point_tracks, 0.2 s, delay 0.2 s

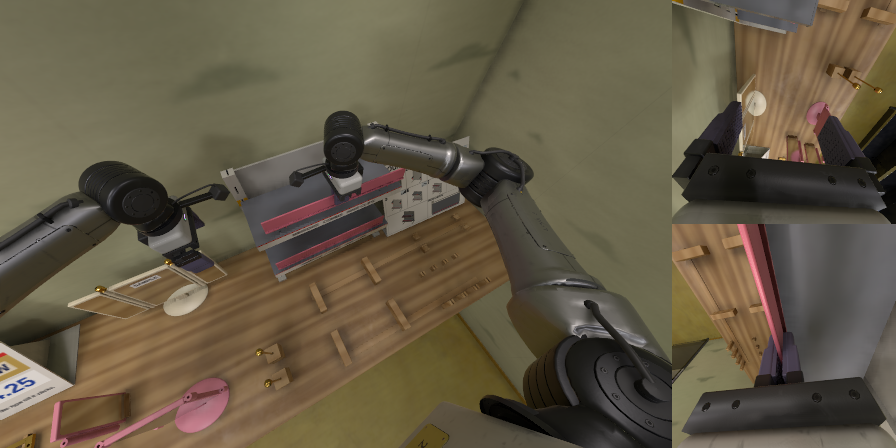R 11 -68 564, -1 52 85, -45 -76 46, 3. L -289 42 467, 4 50 86, 46 76 -46, 94. Head -35 58. Camera 837, 0 -53 -85
0: (341.0, 159.7, 0.462)
1: (341.6, 199.3, 0.559)
2: (337.3, 192.8, 0.570)
10: (153.2, 212.2, 0.363)
11: (201.1, 266.6, 0.440)
12: (191.8, 222.6, 0.493)
head: (-0.610, 1.012)

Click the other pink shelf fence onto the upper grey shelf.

0: (333.7, 163.7, 0.465)
1: (335.2, 201.9, 0.563)
2: (331.6, 196.3, 0.572)
10: (153.5, 212.3, 0.363)
11: (201.4, 266.6, 0.441)
12: (192.0, 222.7, 0.494)
head: (-0.607, 1.012)
